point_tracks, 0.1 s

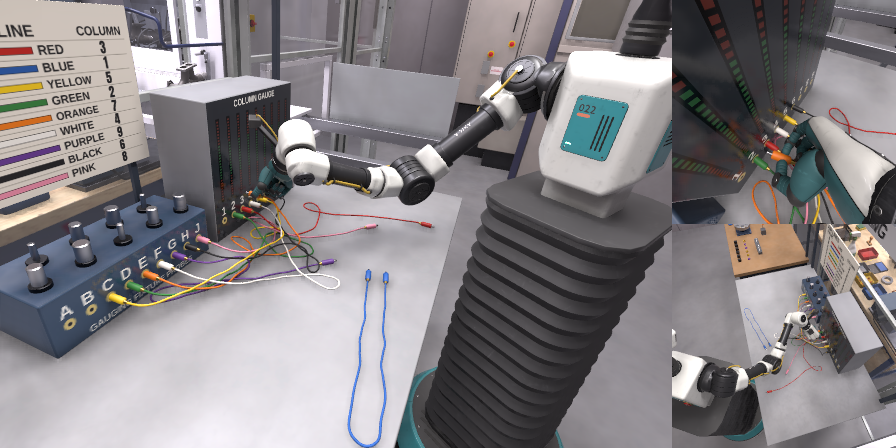R -201 -63 943, -61 75 26, 11 -24 96, 2, tips 19 34 106, 19 57 108, 7 45 62, -10 43 56, -22 42 51. Base. Camera 515, 8 -87 -48
0: (281.9, 159.8, 0.912)
1: (253.1, 198.7, 0.932)
2: (255.8, 197.2, 0.953)
3: (0.019, 0.034, 0.106)
4: (0.019, 0.057, 0.108)
5: (0.007, 0.045, 0.062)
6: (-0.010, 0.043, 0.056)
7: (-0.022, 0.042, 0.051)
base: (0.000, 0.000, 0.000)

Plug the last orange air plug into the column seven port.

0: (281.9, 159.8, 0.912)
1: (253.1, 198.7, 0.933)
2: (255.7, 197.2, 0.953)
3: (0.020, 0.039, 0.103)
4: (0.020, 0.051, 0.105)
5: (0.007, 0.044, 0.063)
6: (-0.010, 0.042, 0.056)
base: (0.005, 0.009, -0.108)
